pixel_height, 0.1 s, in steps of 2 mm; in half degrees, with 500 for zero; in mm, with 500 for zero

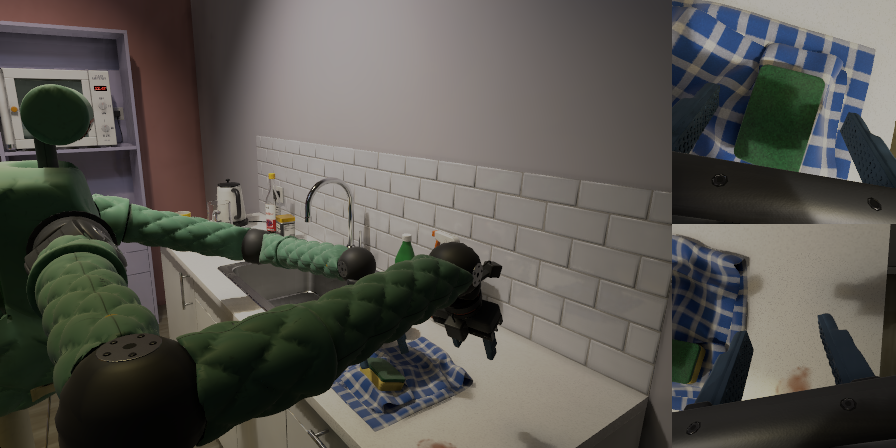R 256 436 762, 33 87 37, 74 0 -67, 55. L 106 540 904, 28 86 -42, -84 1 -55, 102. Camera 1533, 0 26 97, 100 0 0

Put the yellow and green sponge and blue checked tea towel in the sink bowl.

R473345548 L383366482
